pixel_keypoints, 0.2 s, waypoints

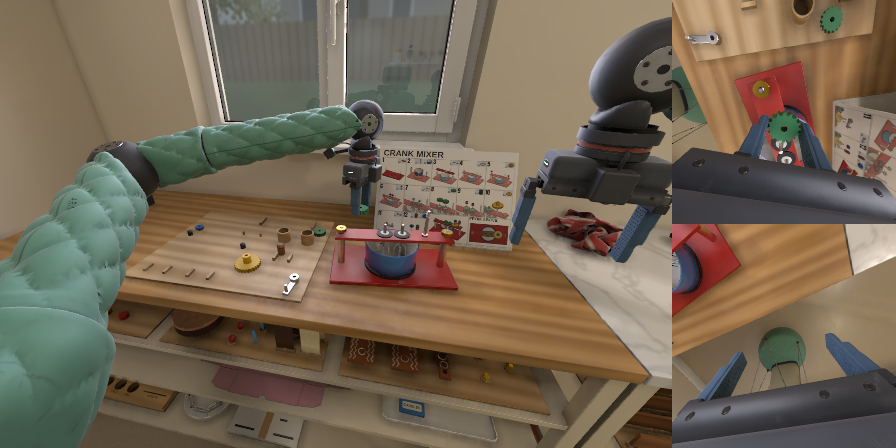R 321 26 371, 0 88 47, 93 17 -33, 110. L 64 -44 688, 0 88 47, 54 -40 74, 42. Base. Camera 462, 0 -88 -48

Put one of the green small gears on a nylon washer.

R768398500 L545404463546469464538481470
